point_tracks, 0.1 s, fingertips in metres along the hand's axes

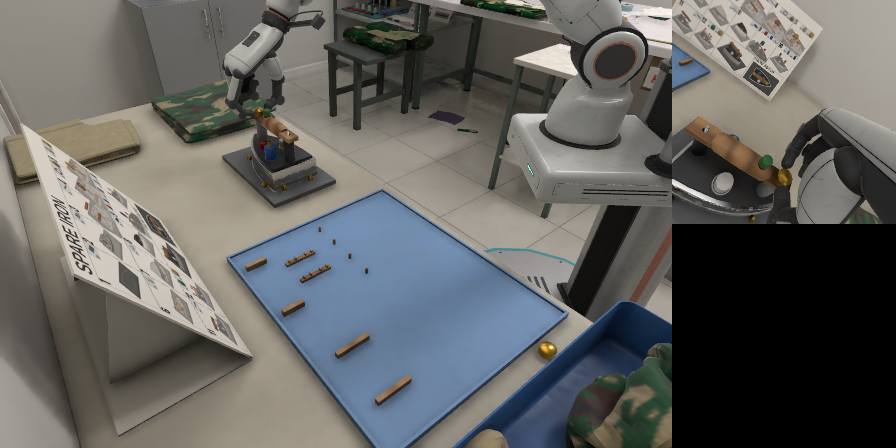R -181 -256 1024, 2 79 61, -81 37 -45, 15, tips 22 41 154, 27 90 157, 9 63 98, -14 59 88, -31 58 79. Base. Camera 551, -2 -79 -61
0: (250.8, 62.4, 0.950)
1: (264.4, 112.4, 1.031)
2: (251.4, 116.2, 1.016)
3 thumb: (0.022, 0.041, 0.154)
4 index: (0.027, 0.090, 0.157)
5 middle: (0.009, 0.063, 0.098)
6 ring: (-0.014, 0.059, 0.088)
7 little: (-0.031, 0.058, 0.079)
base: (0.000, 0.000, 0.000)

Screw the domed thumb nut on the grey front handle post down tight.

0: (250.7, 62.2, 0.950)
1: (263.0, 112.6, 1.030)
2: (252.6, 115.6, 1.017)
3 thumb: (0.008, 0.047, 0.154)
4 index: (0.041, 0.084, 0.157)
5 middle: (0.009, 0.063, 0.099)
6 ring: (-0.014, 0.059, 0.087)
7 little: (-0.030, 0.058, 0.080)
